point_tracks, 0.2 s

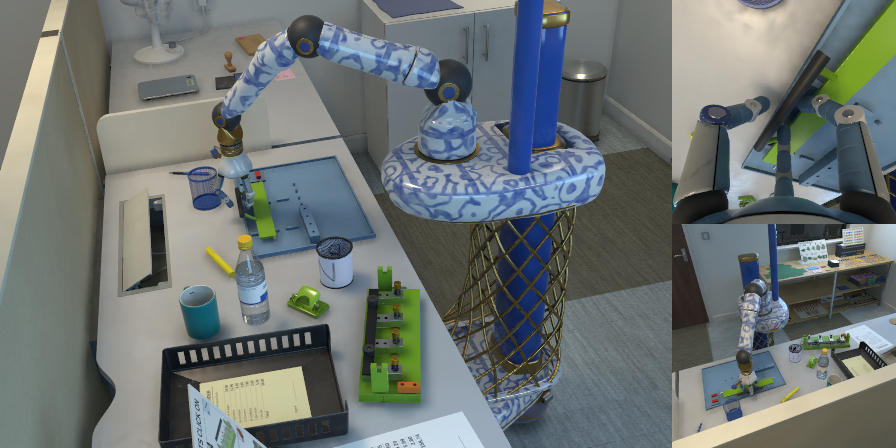R -258 -62 2079, 7 84 54, 98 -17 14, 38, tips 0 -27 147, 23 13 146, -23 13 146. Base. Camera 1106, -6 -84 -54
0: (233.1, 160.8, 2.014)
1: (228.9, 201.8, 2.075)
2: (250.1, 198.2, 2.083)
3: (0.000, -0.027, 0.147)
4: (0.023, 0.013, 0.146)
5: (-0.023, 0.013, 0.146)
base: (0.000, 0.000, 0.000)

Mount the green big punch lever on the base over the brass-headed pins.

0: (233.7, 163.6, 2.020)
1: (229.4, 204.4, 2.080)
2: (250.5, 200.9, 2.088)
